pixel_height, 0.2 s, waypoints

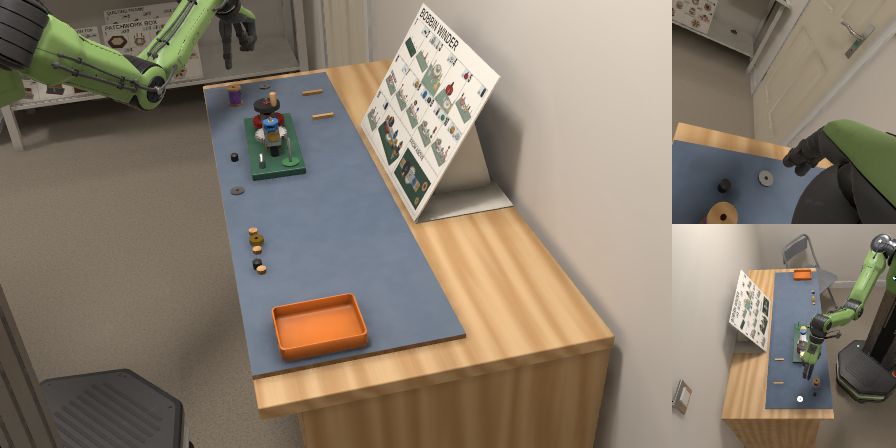R -269 638 1697, -1 100 0, 28 0 96, 96, tips 15 -12 123, 24 106 124, 6 107 125, -10 40 66. Base. Camera 780, -4 55 83, 100 6 0

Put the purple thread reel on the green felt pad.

R238054142500500500500t500500500i500500500m500499500r500500500 B500500530
